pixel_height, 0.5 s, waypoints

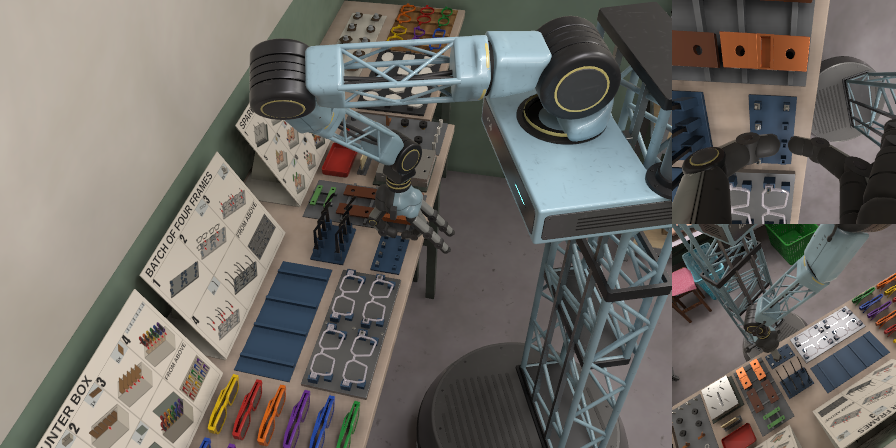R 73 1334 1280, 0 100 -1, 96 0 -28, 9, tips 0 -17 158, 30 125 157, 0 15 160, -30 125 157. Camera 1390, -5 71 71, 100 7 0

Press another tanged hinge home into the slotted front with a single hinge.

R402232034501500501501t500500500i500500499m500500500r500500499
